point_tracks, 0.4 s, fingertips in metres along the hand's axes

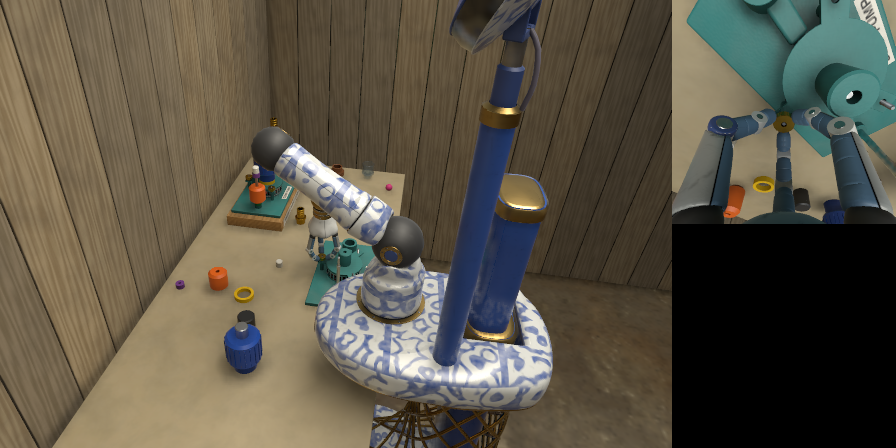R -42 94 1551, -3 82 58, 17 57 -80, 23, tips 0 -19 146, 16 10 146, -18 10 146. Base. Camera 1042, 3 -82 -57
0: (322.0, 221.6, 1.481)
1: (320.4, 249.1, 1.568)
2: (322.4, 257.8, 1.533)
3 thumb: (0.000, -0.019, 0.146)
4 index: (0.016, 0.010, 0.146)
5 middle: (-0.018, 0.010, 0.146)
base: (0.000, 0.000, 0.000)

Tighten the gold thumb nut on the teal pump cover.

0: (322.4, 219.6, 1.477)
1: (314.8, 249.3, 1.555)
2: (328.5, 254.0, 1.538)
3 thumb: (0.000, -0.022, 0.146)
4 index: (0.019, 0.011, 0.146)
5 middle: (-0.019, 0.011, 0.145)
